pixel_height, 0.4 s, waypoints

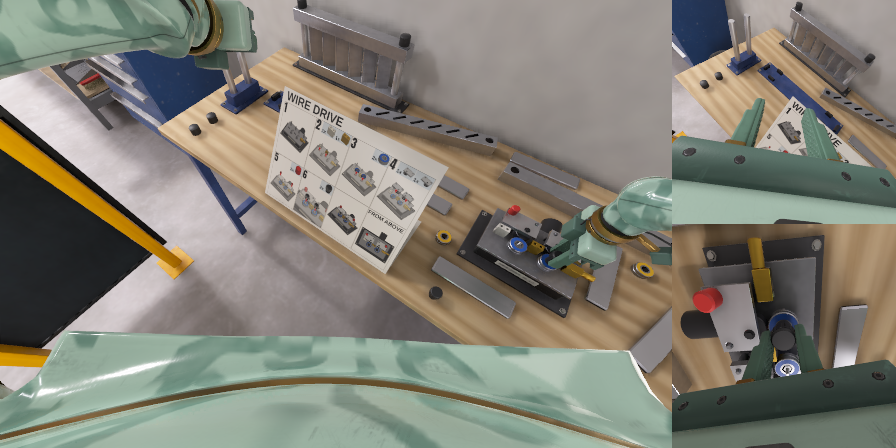R 489 556 236, 0 100 0, -48 -1 -88, 26. L -162 231 468, 2 57 82, 100 0 -3, 46. Base. Camera 660, 0 87 50, 100 0 0

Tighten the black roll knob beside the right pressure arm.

R558257104500599500474 L233041430 B500500500
